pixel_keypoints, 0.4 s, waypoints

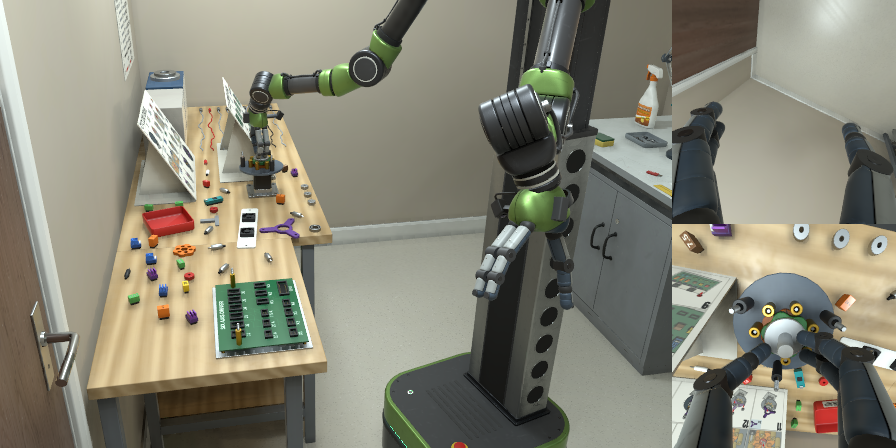R -248 -233 2126, -1 90 43, 44 39 -81, 29, tips 0 -23 145, 12 22 147, -12 24 146. L 260 94 893, -16 99 -3, 87 15 47, 126, tips 0 75 145, 12 -74 147, -12 -74 147. Base. Camera 1654, 1 -90 -43

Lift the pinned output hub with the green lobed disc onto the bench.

R421337500420387498424393502t500504502i500496502m500500500 L702472500 B500499500
